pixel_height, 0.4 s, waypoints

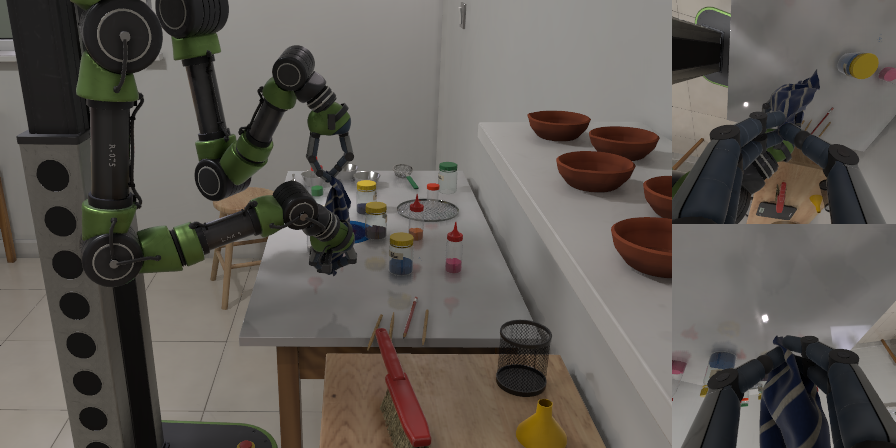R -14 649 1381, -1 82 57, -100 -4 5, 0, tips 0 -4 141, 12 7 144, -12 7 144. L -18 457 1428, 0 100 -10, 99 1 15, 0, tips 0 4 141, 12 -7 145, -12 -6 145. Base. Camera 728, 0 37 93, 100 1 0

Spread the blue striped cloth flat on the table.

Rt500513494i500488495m500488495 L329174270t500487494i500513494m500513494 B500500500
